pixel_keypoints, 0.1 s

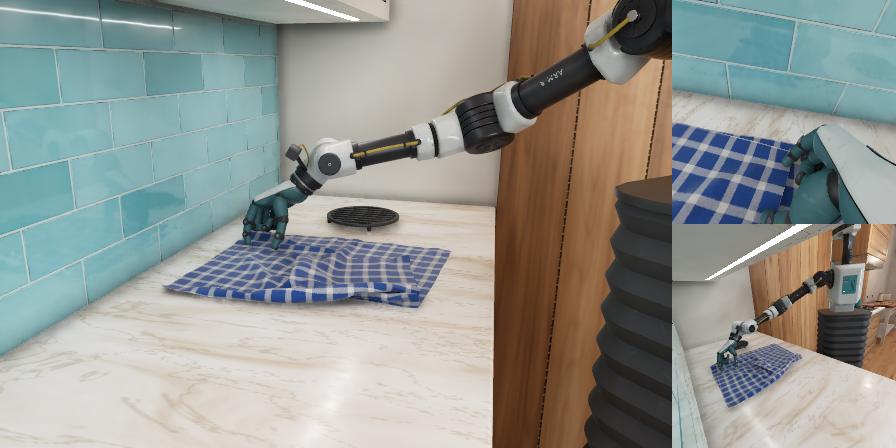R -154 35 1158, -20 97 -14, -88 -12 46, 34, tips 15 13 125, 15 81 126, 6 43 74, -10 40 66, -21 39 59. Camera 376, 0 -96 -27

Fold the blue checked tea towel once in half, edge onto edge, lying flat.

R438443501437528500414522502t500500500i500500500m500500500r500500500l500500500
